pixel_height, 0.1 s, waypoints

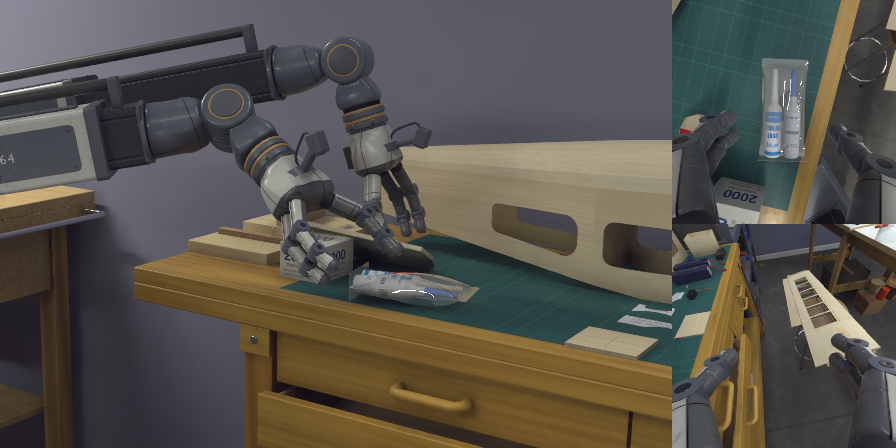R 30 300 1225, 64 56 -53, -66 4 -75, 102, tips 0 -60 145, 12 59 147, -12 58 147. L 91 333 1497, 30 95 -12, -38 0 -92, 100, tips 0 59 145, 12 -58 147, -12 -58 147. Camera 428, 0 21 98, 100 -2 0

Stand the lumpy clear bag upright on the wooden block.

R357255128500499500501t500500500i500500500m500500500 L398251068499499498499t500500500i500501500m500501500
